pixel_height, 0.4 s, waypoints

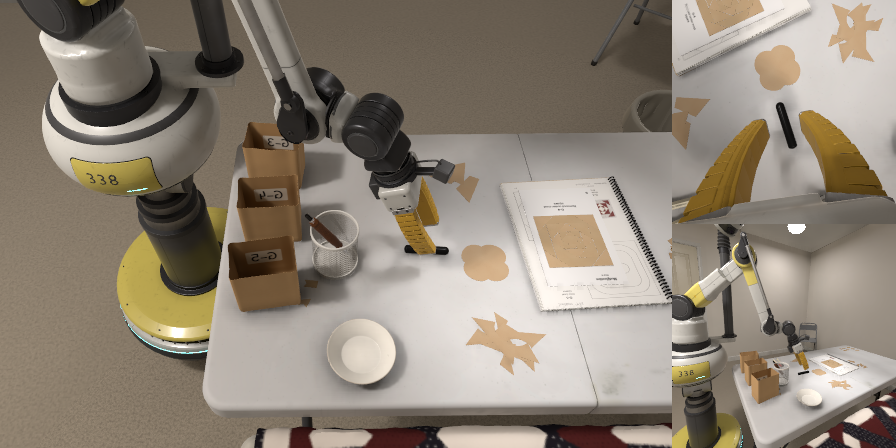R 158 753 532, 42 90 -9, -20 0 -98, 43. Camera 806, 0 80 59, 100 1 0

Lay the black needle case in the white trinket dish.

R431248013499500496499
